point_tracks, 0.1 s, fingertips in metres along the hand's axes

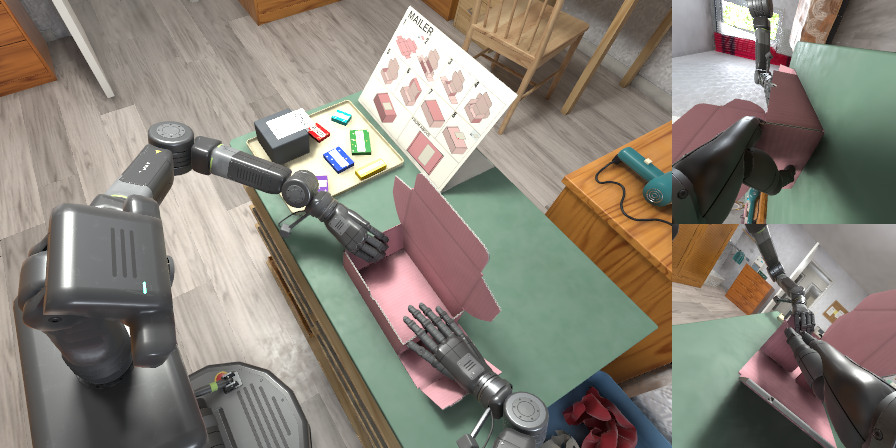R 198 274 872, -27 13 95, -53 -85 -3, 28, tips 54 105 74, 27 142 98, 4 153 103, -18 145 98, -40 123 85. L 86 59 972, 68 34 65, -40 -58 71, 23, tips 15 -32 123, 21 -71 125, 4 -70 125, -13 -67 122, -27 -68 109. Base. Camera 876, 0 -55 -84
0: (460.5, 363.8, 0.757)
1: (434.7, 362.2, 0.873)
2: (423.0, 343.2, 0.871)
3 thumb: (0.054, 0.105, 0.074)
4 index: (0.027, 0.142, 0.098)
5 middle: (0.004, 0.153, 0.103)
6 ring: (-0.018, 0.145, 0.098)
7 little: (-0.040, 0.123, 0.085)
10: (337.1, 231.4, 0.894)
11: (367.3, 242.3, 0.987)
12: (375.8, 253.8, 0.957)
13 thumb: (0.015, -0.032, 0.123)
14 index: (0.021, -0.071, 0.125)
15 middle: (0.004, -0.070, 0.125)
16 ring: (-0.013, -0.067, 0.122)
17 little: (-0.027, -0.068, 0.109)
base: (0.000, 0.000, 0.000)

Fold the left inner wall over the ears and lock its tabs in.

0: (458.2, 363.7, 0.768)
1: (432.4, 364.2, 0.882)
2: (421.2, 345.8, 0.882)
3 thumb: (0.051, 0.105, 0.074)
4 index: (0.028, 0.140, 0.100)
5 middle: (0.004, 0.153, 0.102)
6 ring: (-0.017, 0.144, 0.097)
7 little: (-0.041, 0.123, 0.084)
10: (337.5, 230.9, 0.897)
11: (368.9, 243.8, 0.985)
12: (374.2, 250.9, 0.966)
13 thumb: (0.016, -0.044, 0.120)
14 index: (0.020, -0.059, 0.123)
15 middle: (0.004, -0.064, 0.124)
16 ring: (-0.013, -0.064, 0.121)
17 little: (-0.027, -0.066, 0.109)
base: (0.000, 0.000, -0.001)
